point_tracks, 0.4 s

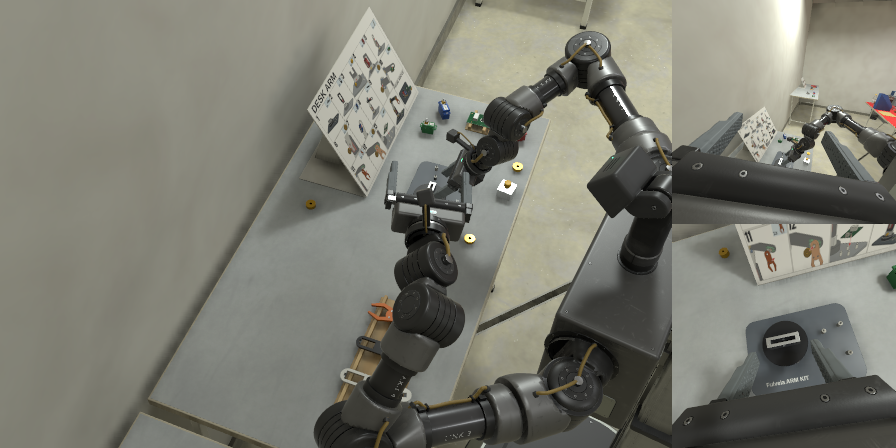R 264 -99 2074, -50 35 79, 38 -73 57, 72. L 157 -82 1402, 10 -74 67, 99 16 2, 110. Base. Camera 1657, -3 -62 -78
0: (471.9, 163.3, 1.979)
1: (435.6, 196.2, 2.048)
2: (446.8, 170.0, 2.100)
10: (426.5, 227.4, 1.322)
11: (466.6, 180.4, 1.404)
12: (390.3, 168.3, 1.401)
base: (0.000, 0.000, 0.000)

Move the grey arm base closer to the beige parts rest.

0: (461.9, 170.1, 2.009)
1: (426.4, 202.3, 2.077)
2: (437.7, 176.3, 2.129)
10: (426.7, 227.3, 1.322)
11: (466.8, 180.5, 1.404)
12: (390.6, 168.2, 1.401)
